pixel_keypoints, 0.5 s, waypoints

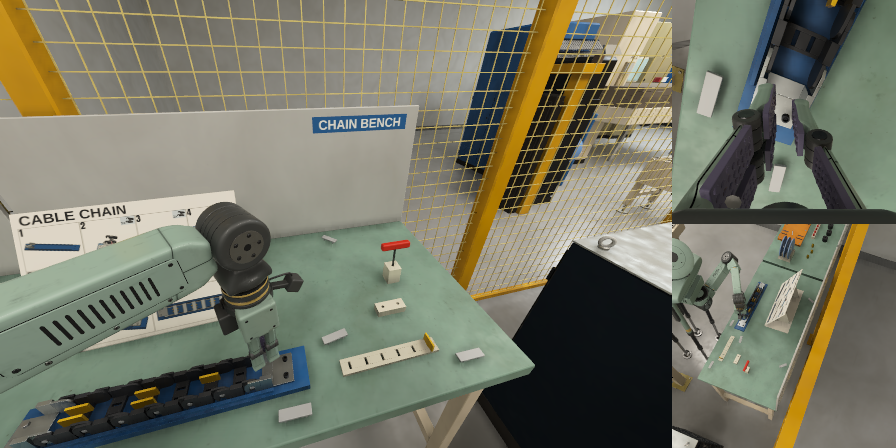R -129 223 432, -1 85 52, -58 -43 69, 13. Base. Head -20 31. Camera 502, 0 -85 -52

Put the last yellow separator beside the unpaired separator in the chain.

R520598574526670581509662549
